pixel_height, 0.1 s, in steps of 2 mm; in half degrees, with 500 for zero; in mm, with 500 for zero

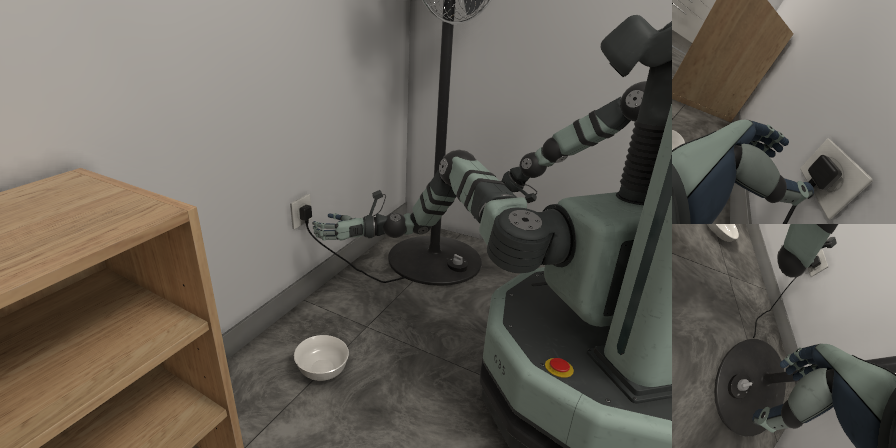R 434 625 1263, 4 98 21, -97 -1 26, 62, tips 13 2 104, 18 76 105, 4 77 105, -11 77 102. L -60 582 1185, -80 1 60, 60 0 80, 56, tips 13 -5 105, 18 -73 106, 3 -74 105, -10 -75 102. Camera 878, -2 45 89, 100 4 0

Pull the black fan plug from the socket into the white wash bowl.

R489214128499500500501t500500500i500500500m500500500r500500500 L323220148500500500501t500500500i500501500m500500500r500500500
